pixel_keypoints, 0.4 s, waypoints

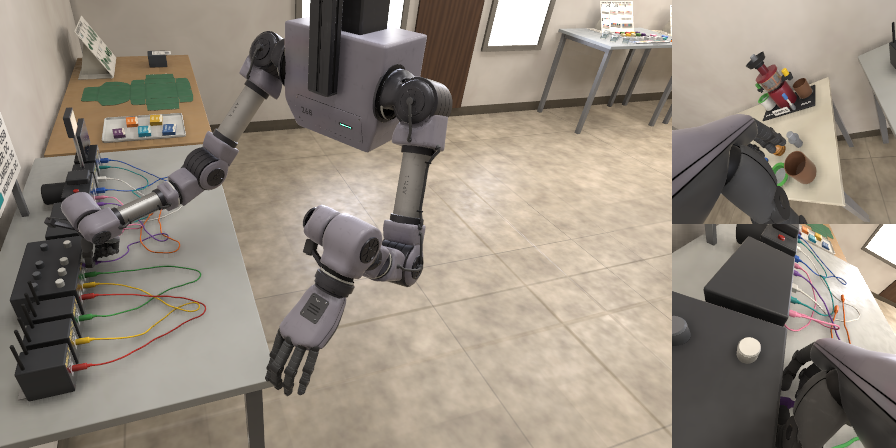R -666 112 1280, -18 93 33, -2 -34 94, 8, tips 15 30 108, 22 63 109, 5 43 74, -11 40 66, -27 38 59. L -62 224 783, -6 82 57, 63 -41 66, 96, tips 15 12 123, 26 -106 124, 5 -106 125, -16 -106 122, -40 -102 103. Base. Camera 897, 6 -82 -57

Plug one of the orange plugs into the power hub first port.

R264487491260552488265543494t500498500i500502500m500500500r500500500l500500500 Lt500500500i500500500m500500500l500500500 B500500500
